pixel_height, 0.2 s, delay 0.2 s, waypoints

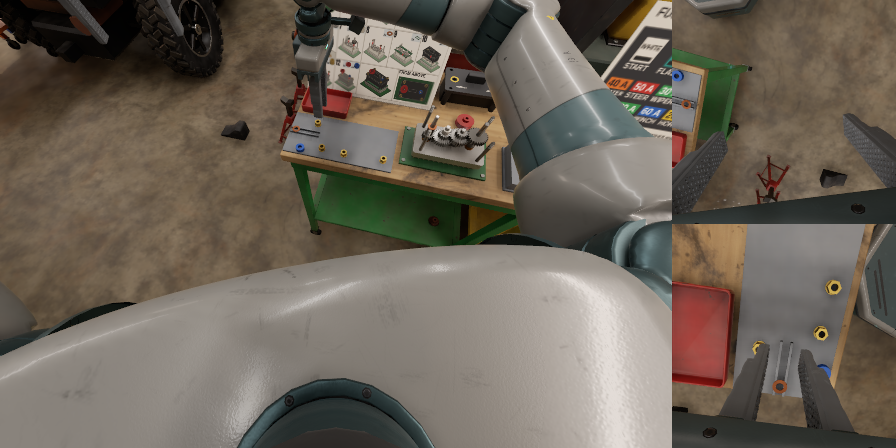R -42 454 513, 0 100 -1, -24 -1 -97, 33. L -368 261 489, 0 100 0, -98 0 -18, 128. Head -10 69. Camera 555, 0 93 36, 100 0 0

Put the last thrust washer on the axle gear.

R295113064501500500499 L137028294500500500500 E497497
